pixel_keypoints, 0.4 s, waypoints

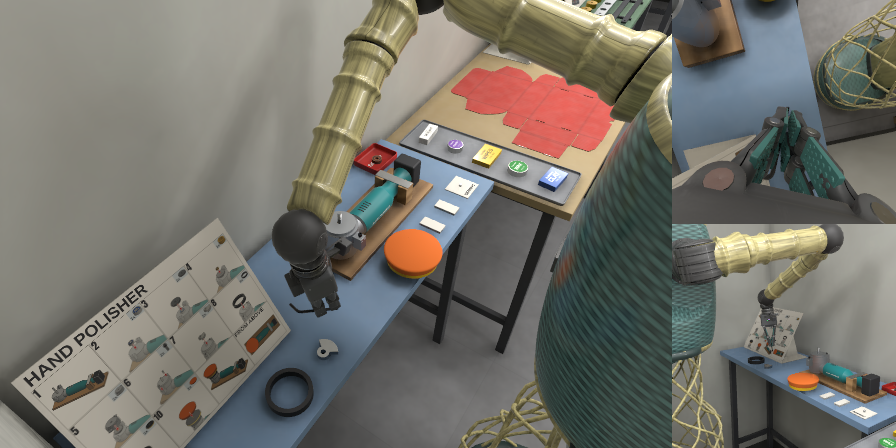R -21 154 969, 16 58 80, 40 70 -59, 4. Base. Camera 929, -4 -71 -71

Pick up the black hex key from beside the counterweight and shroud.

R524499543506550528508562532 B500500500
